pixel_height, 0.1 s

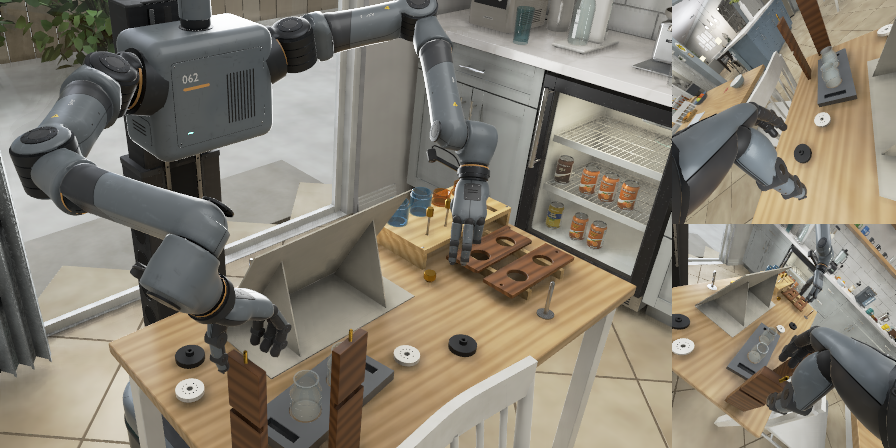R -113 654 741, 0 100 0, 67 0 74, 52, tips 17 13 123, 27 81 125, 6 81 124, -16 81 121. L 277 737 1177, 0 100 0, 13 0 99, 84, tips 16 4 124, 28 -96 125, 6 -97 124, -13 -40 66. Base. Camera 937, 2 51 86, 100 -3 0

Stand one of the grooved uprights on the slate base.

R242361263500500500501t500500500i500500500m500500500r500500500 L467235205501488500500t500500500i500500500m500501500r500500500 B500500500
